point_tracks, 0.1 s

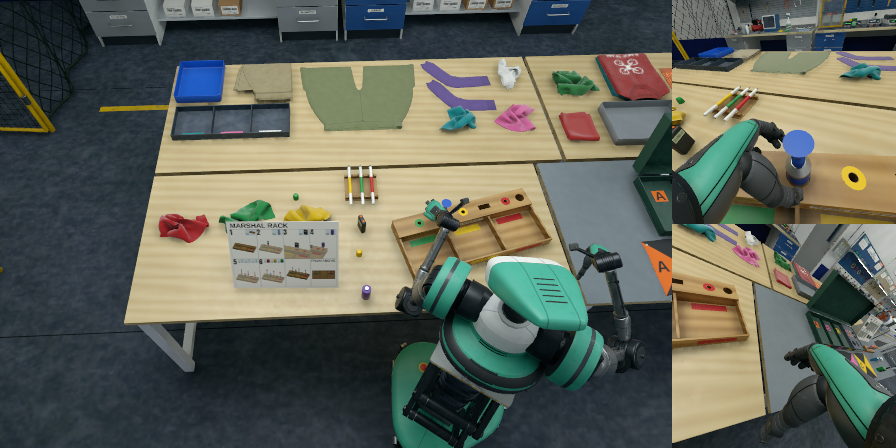R 882 142 1652, 0 54 84, 54 -71 45, 96, tips 15 -12 123, 21 106 124, 4 106 125, -13 107 122, -28 104 102. L 438 -50 1940, 39 18 90, 63 66 -40, 68, tips 15 -5 124, 24 -88 125, 6 -88 125, -10 -41 66, -21 -39 59. Base. Camera 1725, 0 -53 -84
0: (599.6, 246.3, 1.550)
1: (578.4, 275.4, 1.625)
2: (588.0, 250.9, 1.678)
3: (0.015, -0.012, 0.123)
4: (0.021, 0.106, 0.124)
5: (0.004, 0.106, 0.125)
6: (-0.013, 0.107, 0.122)
7: (-0.028, 0.104, 0.102)
10: (434.1, 204.8, 1.832)
11: (447.5, 217.9, 1.923)
12: (432.3, 204.2, 1.958)
13: (0.015, -0.005, 0.124)
14: (0.024, -0.088, 0.125)
15: (0.006, -0.088, 0.125)
16: (-0.010, -0.041, 0.066)
17: (-0.021, -0.039, 0.059)
base: (0.000, 0.000, 0.000)

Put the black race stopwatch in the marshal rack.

0: (599.6, 246.4, 1.550)
1: (578.4, 275.4, 1.625)
2: (588.1, 250.9, 1.678)
10: (430.6, 202.1, 1.794)
11: (444.4, 215.6, 1.885)
12: (428.5, 201.8, 1.920)
16: (-0.010, -0.040, 0.066)
17: (-0.021, -0.039, 0.060)
